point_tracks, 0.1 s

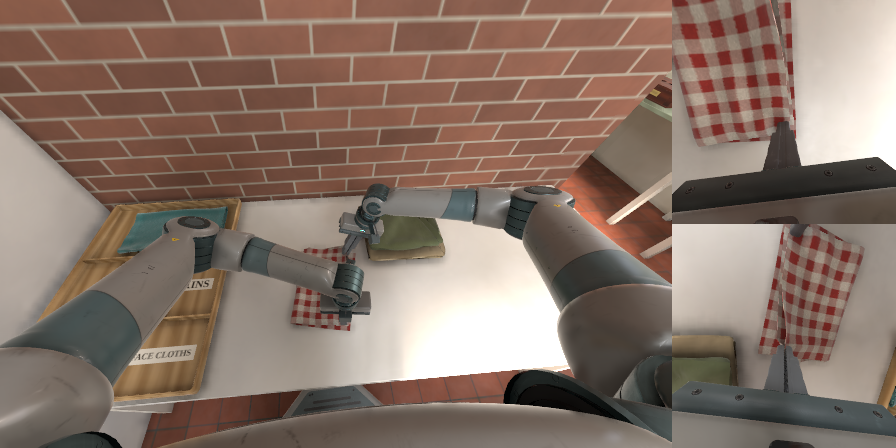R 36 92 842, -29 60 74, -96 -20 -21, 2. L 24 295 744, 0 63 78, 100 2 -1, 0. Base. Head -7 51. Camera 1580, 0 -63 -78
0: (357.6, 229.2, 0.753)
1: (348.3, 249.9, 0.845)
2: (342.1, 248.8, 0.840)
10: (344.0, 304.6, 0.651)
11: (346.1, 319.1, 0.744)
12: (339.6, 318.9, 0.744)
base: (0.000, 0.000, 0.000)
head: (-0.114, 0.884)

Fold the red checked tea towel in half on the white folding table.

0: (361.2, 231.4, 0.766)
1: (349.8, 251.2, 0.857)
2: (344.5, 250.1, 0.852)
10: (344.0, 304.8, 0.652)
11: (346.1, 319.3, 0.744)
12: (339.5, 319.1, 0.745)
